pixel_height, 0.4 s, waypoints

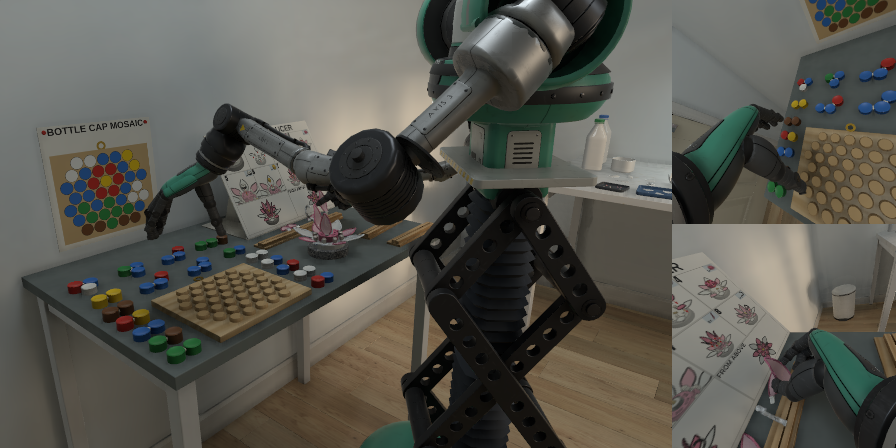R -32 412 1417, -67 55 49, 57 -4 82, 13, tips 15 26 125, 15 65 125, 6 43 72, -10 40 64, -21 40 58. L -270 310 868, 0 100 0, 100 0 0, 96, tips 15 12 123, 21 -106 124, 4 -106 125, -13 -107 122, -28 -104 102. Base. Camera 476, 0 32 95, 100 -1 0

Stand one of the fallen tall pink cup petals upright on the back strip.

R323202057503501501497t500503500i500497500m500500500r500500501l500500500 L188229166500500500500 B500500500
